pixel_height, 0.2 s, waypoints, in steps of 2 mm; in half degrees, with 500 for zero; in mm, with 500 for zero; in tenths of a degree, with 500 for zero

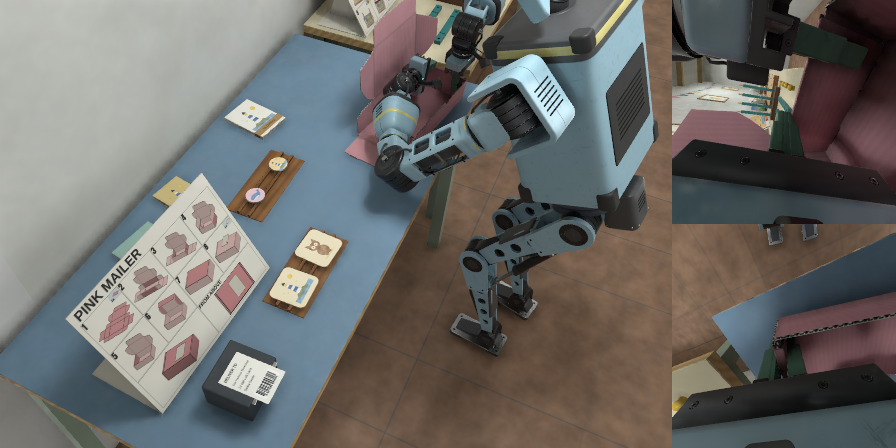R 368 1200 1551, -1 100 1, -58 0 -82, 9. L 293 1152 1597, 56 18 81, -10 98 -14, 0. Base. Camera 2041, 0 77 64, 100 0 0

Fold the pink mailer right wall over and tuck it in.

R454089413499500500496 L430068435494500502500 B500500500
